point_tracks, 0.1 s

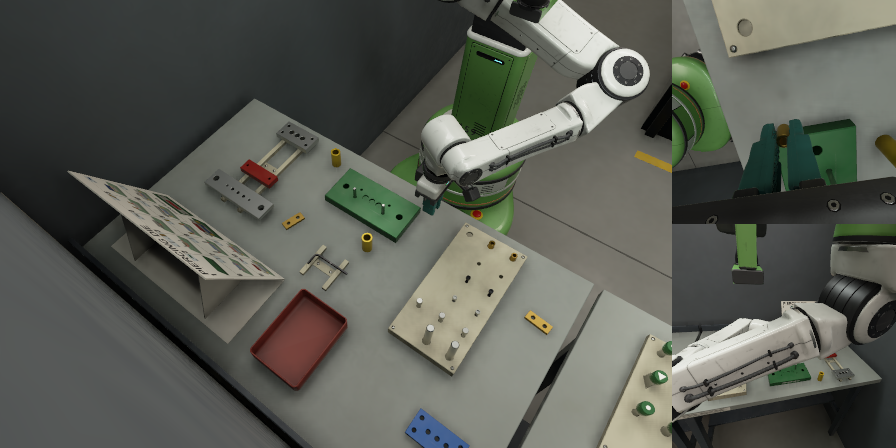R 222 -42 1080, 6 53 84, -61 69 -39, 13. Base. Camera 993, -6 -53 -85
0: (437.3, 172.5, 0.979)
1: (434.4, 200.0, 1.087)
2: (426.8, 209.5, 1.074)
base: (0.000, 0.000, 0.000)

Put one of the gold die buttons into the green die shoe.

0: (413.7, 164.3, 0.992)
1: (411.5, 194.0, 1.097)
2: (406.9, 199.7, 1.090)
